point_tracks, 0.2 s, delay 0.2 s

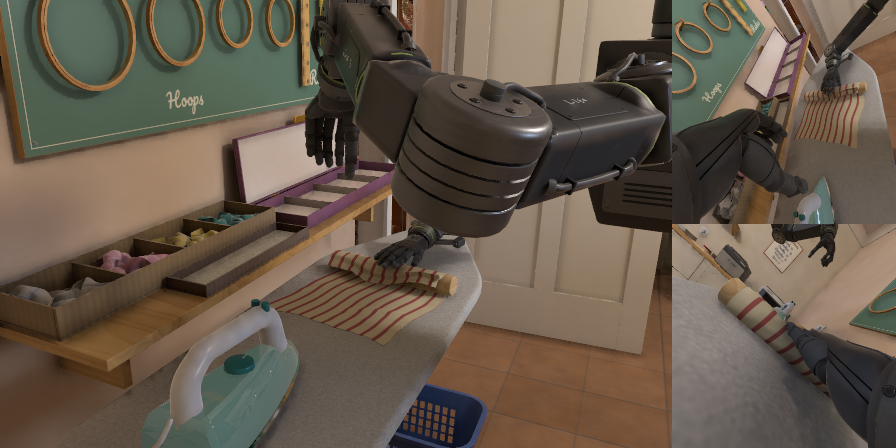R 145 126 1255, -30 94 -17, -47 -30 -83, 25, tips 46 87 63, 23 122 80, 4 129 86, -14 121 82, -33 104 70. L 9 -82 790, 0 95 30, 25 29 -92, 60, tips 13 -3 105, 18 -76 106, 3 -76 105, -11 -76 102, -24 -78 91. Base. Camera 1366, 0 -95 -30
0: (417.5, 229.1, 1.275)
1: (406.0, 283.7, 1.274)
2: (398.2, 279.2, 1.236)
3: (0.046, 0.087, 0.063)
4: (0.023, 0.122, 0.080)
5: (0.004, 0.129, 0.086)
6: (-0.014, 0.121, 0.082)
7: (-0.033, 0.104, 0.070)
10: (341.4, 71.4, 0.754)
11: (349.5, 168.6, 0.753)
12: (334.0, 157.1, 0.827)
13: (0.013, -0.003, 0.105)
14: (0.018, -0.076, 0.106)
15: (0.003, -0.076, 0.105)
16: (-0.011, -0.076, 0.102)
17: (-0.024, -0.078, 0.091)
base: (0.000, 0.000, 0.000)

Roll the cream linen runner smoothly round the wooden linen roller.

0: (413.9, 232.3, 1.262)
1: (402.6, 287.5, 1.261)
2: (394.6, 283.2, 1.224)
3: (0.047, 0.088, 0.063)
4: (0.023, 0.120, 0.080)
5: (0.004, 0.128, 0.086)
7: (-0.033, 0.101, 0.073)
10: (341.0, 71.6, 0.755)
11: (349.2, 168.6, 0.754)
12: (333.6, 157.2, 0.828)
16: (-0.011, -0.077, 0.102)
17: (-0.023, -0.078, 0.091)
